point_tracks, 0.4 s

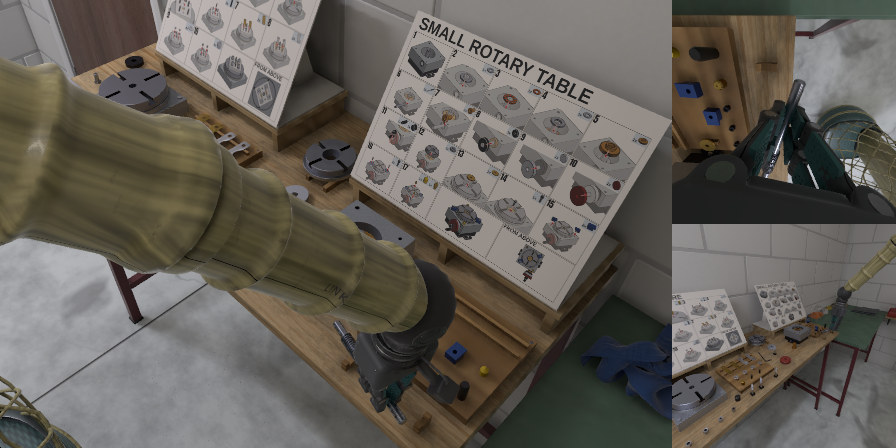R 59 213 803, -8 58 81, -87 35 -34, 11. Base. Camera 1650, 0 -70 -71
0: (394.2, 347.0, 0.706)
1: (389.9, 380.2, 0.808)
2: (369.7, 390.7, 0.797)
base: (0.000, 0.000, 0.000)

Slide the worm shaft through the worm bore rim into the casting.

0: (353.2, 336.5, 0.697)
1: (355.0, 373.8, 0.797)
2: (340.0, 377.0, 0.794)
